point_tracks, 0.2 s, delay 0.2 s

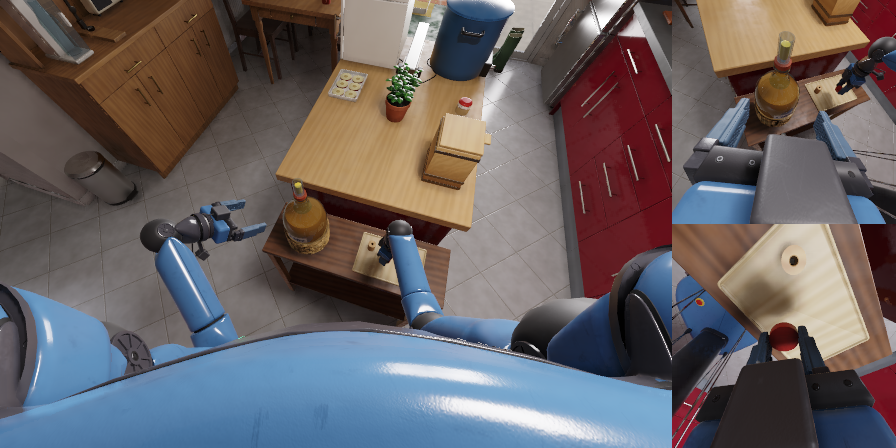R 194 130 985, 0 47 88, 69 -64 34, 39. L -242 -23 726, 60 -22 77, 68 65 -35, 94. Camera 1752, 0 -47 -88
0: (391.7, 244.3, 0.879)
1: (380.7, 262.1, 0.975)
2: (390.3, 251.5, 0.995)
10: (207.8, 224.3, 0.634)
11: (261.1, 228.2, 0.706)
12: (238.5, 202.5, 0.746)

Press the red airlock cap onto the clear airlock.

0: (387.2, 229.8, 0.827)
1: (376.9, 249.2, 0.925)
2: (385.4, 240.2, 0.942)
10: (207.7, 224.2, 0.634)
11: (261.0, 228.1, 0.706)
12: (238.4, 202.4, 0.746)
